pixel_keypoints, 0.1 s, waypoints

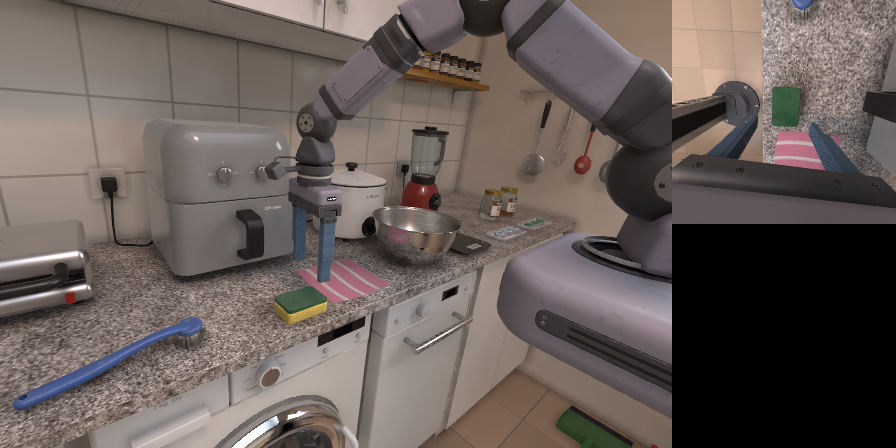R -51 81 663, -6 95 31, -53 -29 80, 95. Camera 389, 7 -95 -31

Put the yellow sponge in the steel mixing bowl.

R468488505483590510453557500
